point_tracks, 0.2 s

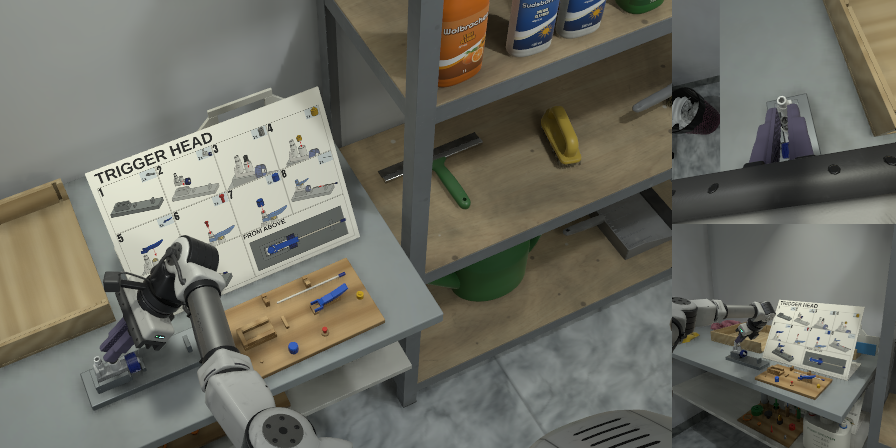R -364 204 1511, -65 66 37, -42 -72 55, 10. Base. Camera 1422, -4 -59 -80
0: (152.4, 302.4, 1.466)
1: (112.3, 356.6, 1.503)
2: (107.0, 342.1, 1.519)
base: (0.000, 0.000, 0.000)

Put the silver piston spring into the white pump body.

0: (152.6, 303.9, 1.471)
1: (112.3, 357.2, 1.508)
2: (107.5, 344.0, 1.522)
